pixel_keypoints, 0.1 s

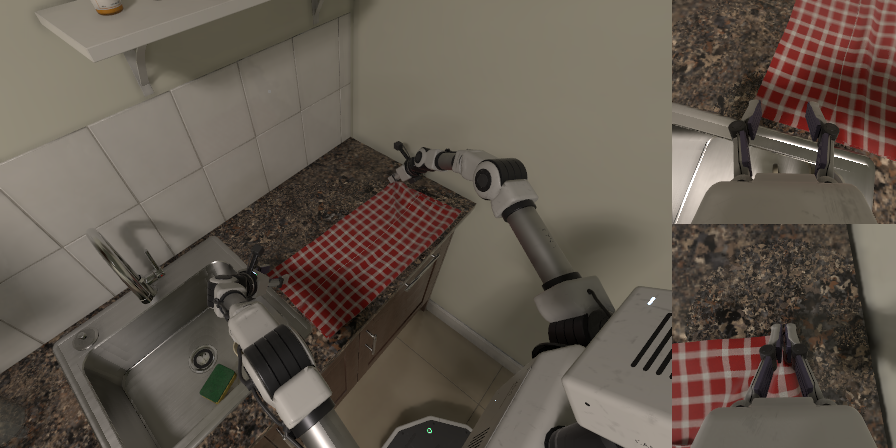R 218 -174 1304, -36 15 92, 77 -50 38, 4. L -177 146 998, 39 -6 92, 86 36 -35, 58. Camera 1835, -3 -64 -76

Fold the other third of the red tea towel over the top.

R571414504550429502557423505 L413586501
